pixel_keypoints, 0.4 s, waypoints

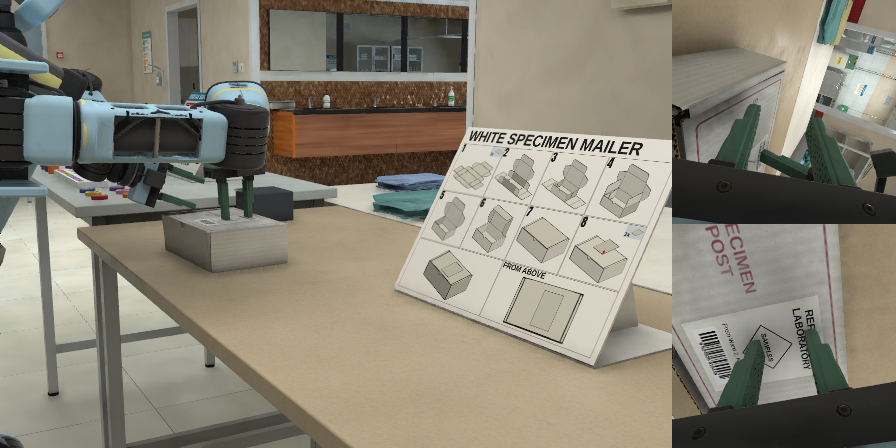R -195 -22 1521, 3 98 19, 84 -13 53, 38. L -292 -66 1588, 82 29 49, 33 -94 1, 43. Base. Camera 331, 0 -98 -17

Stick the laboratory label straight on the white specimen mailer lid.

R397394501386487499415482501 L312411541371414539359462539 B500500500
